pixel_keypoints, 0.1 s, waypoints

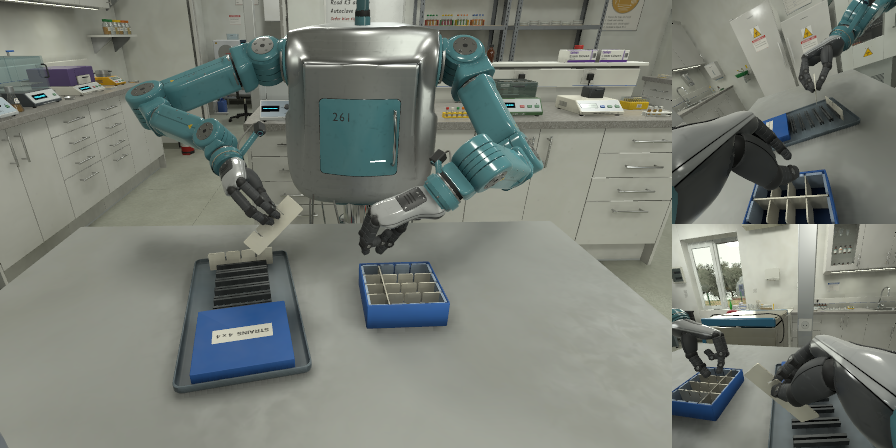R -116 -18 744, 70 71 7, -15 24 -96, 0, tips 15 41 124, 21 53 125, 4 54 125. L 65 41 703, -30 72 63, 88 -4 46, 4, tips 15 -33 124, 16 -60 126, 6 -44 74. Base. Camera 438, 0 -91 -42

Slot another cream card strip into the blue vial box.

R392420509447474491442479485t501507498i500497499m500498499 L572457486538521499526524490t500500500i500499501m500500500 B500500500
